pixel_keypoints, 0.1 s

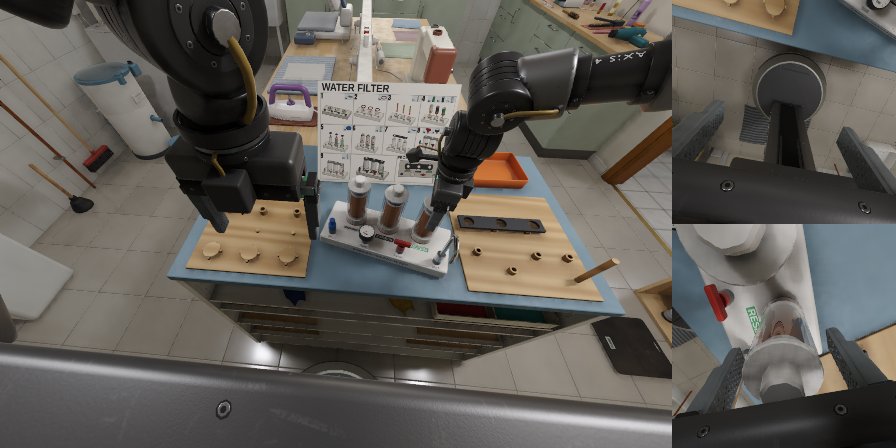R 233 -28 580, 0 60 80, 34 -76 56, 79. L -88 1 306, 0 60 80, 100 7 -5, 110. Camera 1467, 0 -60 -80

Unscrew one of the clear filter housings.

R614424500594495520596468482 L398378499
